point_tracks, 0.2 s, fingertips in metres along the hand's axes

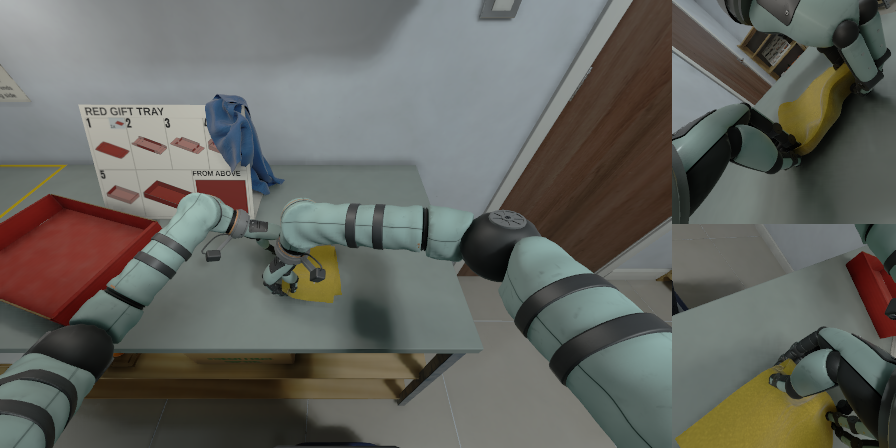R -101 145 565, 25 63 74, -95 29 8, 0, tips 14 35 103, 17 48 104, 4 47 105. L -130 68 637, 27 63 73, -95 29 10, 0, tips 13 -30 105, 22 -40 105, 5 -43 107. Base. Head 0 36. Camera 1314, 0 -68 -73
0: (264.5, 260.4, 0.476)
1: (293.5, 287.5, 0.564)
2: (284.8, 290.0, 0.565)
3 thumb: (0.014, 0.035, 0.103)
4 index: (0.017, 0.048, 0.104)
5 middle: (0.004, 0.047, 0.105)
10: (259.3, 219.8, 0.549)
11: (278.9, 251.6, 0.638)
12: (286.4, 249.3, 0.636)
13 thumb: (0.013, -0.030, 0.105)
14 index: (0.022, -0.040, 0.105)
15 middle: (0.005, -0.043, 0.107)
base: (0.000, 0.000, 0.000)
head: (0.001, 0.629)

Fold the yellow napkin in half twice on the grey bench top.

0: (264.5, 260.5, 0.476)
1: (293.4, 287.5, 0.564)
2: (284.9, 290.0, 0.565)
3 thumb: (0.014, 0.048, 0.098)
4 index: (0.017, 0.040, 0.101)
5 middle: (0.004, 0.043, 0.103)
10: (259.7, 219.5, 0.549)
11: (279.2, 251.3, 0.638)
12: (286.7, 249.1, 0.636)
13 thumb: (0.015, -0.050, 0.098)
14 index: (0.016, -0.029, 0.100)
15 middle: (0.004, -0.035, 0.102)
head: (0.003, 0.631)
